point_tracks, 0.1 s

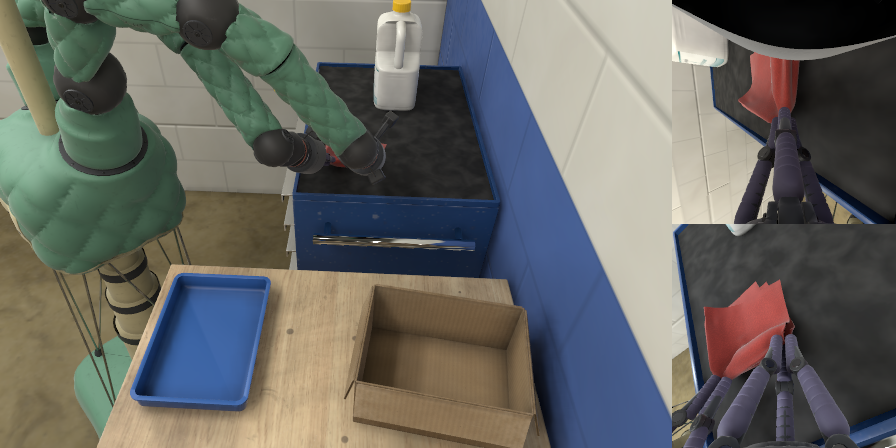R 83 -149 1187, 18 -3 98, 98 5 -18, 5. L -19 -152 1190, 41 -2 91, 42 89 -17, 5. Camera 1677, 0 -74 -67
0: (364.0, 154.3, 1.069)
1: (365.0, 159.4, 1.189)
2: (375.7, 159.7, 1.185)
10: (302.9, 152.9, 1.081)
11: (329.0, 163.0, 1.188)
12: (324.5, 153.7, 1.192)

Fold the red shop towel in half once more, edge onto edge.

0: (364.3, 154.2, 1.069)
1: (359.3, 159.2, 1.192)
2: (382.0, 159.7, 1.182)
10: (302.7, 152.8, 1.081)
11: (331.7, 168.8, 1.185)
12: (321.4, 147.7, 1.195)
